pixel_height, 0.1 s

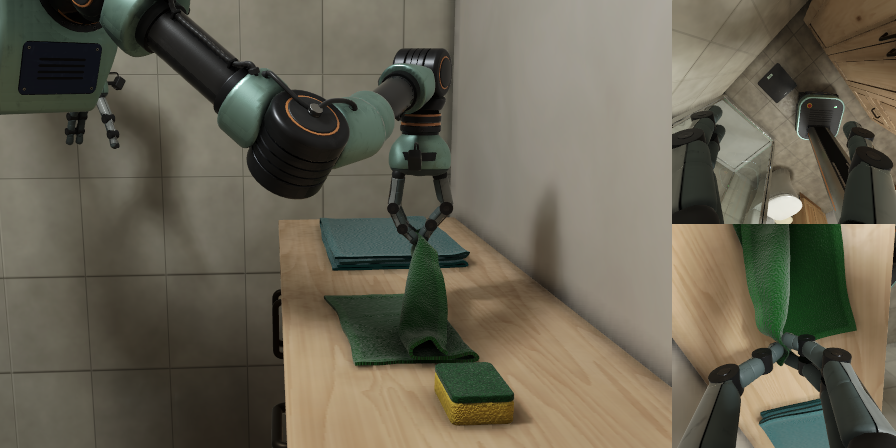R 122 230 1159, -1 100 2, -99 -1 15, 0, tips 0 -9 145, 12 5 147, -12 5 147. L -508 132 1658, 0 100 0, 76 0 -65, 126, tips 0 75 145, 12 -74 147, -12 -74 147. Camera 348, 0 19 98, 100 0 0

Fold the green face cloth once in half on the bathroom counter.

R392236106500484500501t500528483i500477487m500477487 L093139215500500500500
